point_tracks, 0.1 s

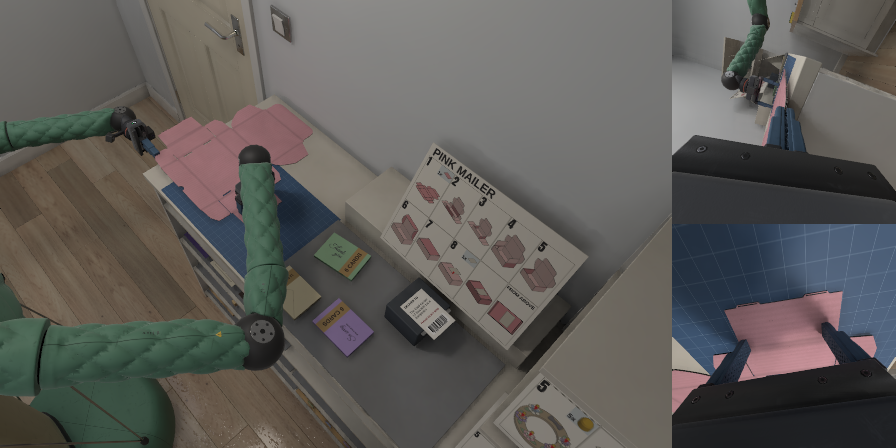R -241 -71 1538, -13 45 88, -68 61 -41, 100. L -581 -227 1656, 68 61 -41, -7 61 79, 2. Base. Camera 1253, 0 -56 -83
0: (254.2, 178.0, 1.433)
1: (269.3, 187.7, 1.563)
2: (239.5, 211.2, 1.514)
10: (135.3, 132.5, 1.705)
11: (155.4, 154.9, 1.665)
12: (154.0, 150.1, 1.648)
base: (0.000, 0.000, 0.000)

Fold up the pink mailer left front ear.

0: (254.6, 179.4, 1.438)
1: (269.4, 188.9, 1.569)
2: (239.8, 212.5, 1.519)
10: (135.2, 130.1, 1.698)
11: (154.5, 152.6, 1.655)
12: (154.6, 147.5, 1.642)
